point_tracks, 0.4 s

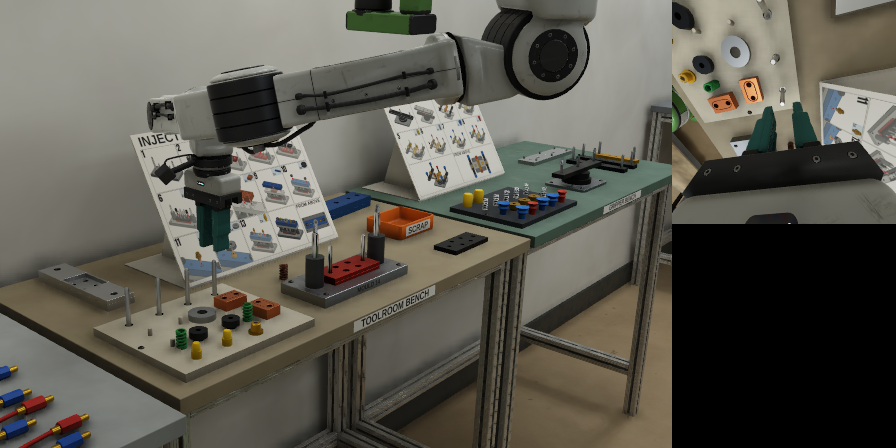R -211 30 1439, -2 95 30, -75 -21 63, 26. Base. Camera 570, 2 -95 -30
0: (211.1, 172.6, 1.403)
1: (221.9, 243.1, 1.424)
2: (204.4, 237.2, 1.453)
base: (0.000, 0.000, 0.000)

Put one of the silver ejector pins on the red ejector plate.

0: (210.6, 180.2, 1.404)
1: (221.3, 250.5, 1.426)
2: (203.9, 244.5, 1.454)
